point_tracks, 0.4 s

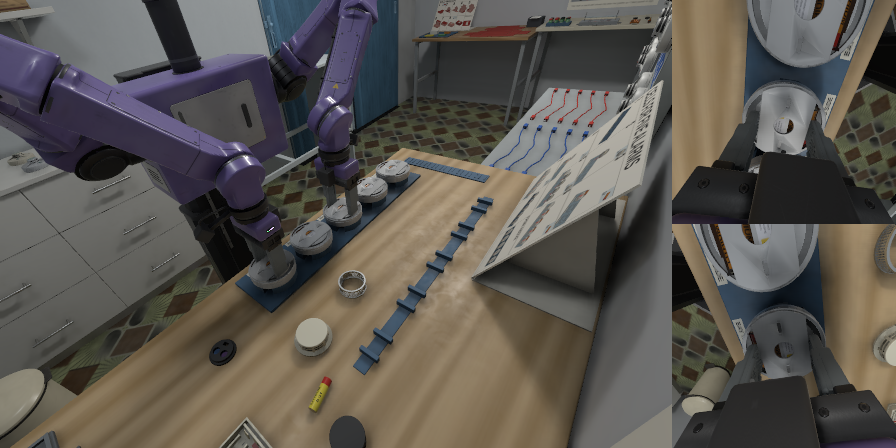R -136 76 617, 13 77 62, 74 35 -58, 57. L 15 -49 742, 13 77 62, -75 -33 57, 57. Base. Camera 485, -13 -77 -62
0: (251.3, 213.7, 0.542)
1: (257.9, 252.3, 0.639)
2: (280.8, 267.9, 0.595)
10: (334.7, 159.3, 0.667)
11: (329.3, 198.8, 0.764)
12: (353.1, 208.0, 0.720)
base: (0.000, 0.000, 0.000)

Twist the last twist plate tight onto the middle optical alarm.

0: (251.2, 213.3, 0.542)
1: (256.4, 251.1, 0.642)
2: (282.3, 268.7, 0.591)
10: (334.6, 159.2, 0.667)
11: (327.3, 197.8, 0.768)
12: (355.2, 208.7, 0.716)
